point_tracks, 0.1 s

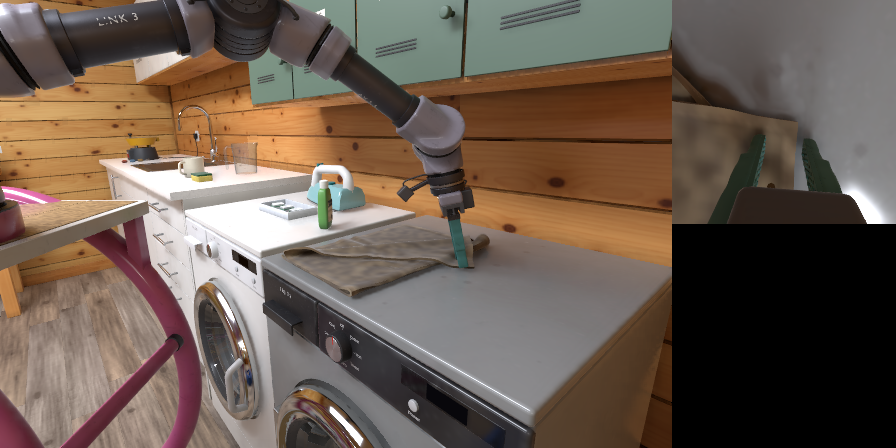R 248 66 739, 25 94 21, -18 26 -95, 34. Camera 284, -3 -96 -26
0: (448.7, 198.2, 0.714)
1: (458.2, 251.7, 0.765)
2: (461.9, 261.0, 0.714)

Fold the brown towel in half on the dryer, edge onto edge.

0: (448.5, 199.9, 0.714)
1: (458.0, 253.2, 0.765)
2: (461.8, 262.7, 0.714)
